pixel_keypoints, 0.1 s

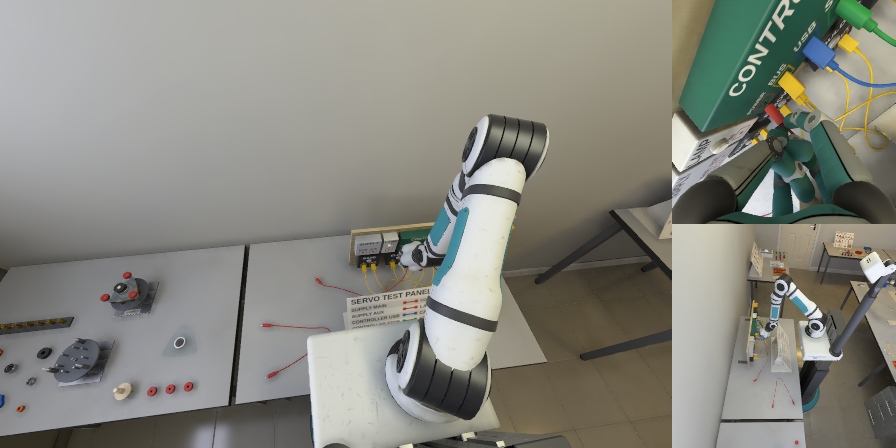R 272 128 1025, -4 15 99, -17 97 -16, 16, tips 0 32 87, 11 -3 146, -8 -8 125, -4 0 140, 18 4 102. Base. Camera 1875, 0 -60 -80

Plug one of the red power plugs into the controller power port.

R579546501569538502568557500t500496513i481505487m495490484r516491486l501503491 B500500500
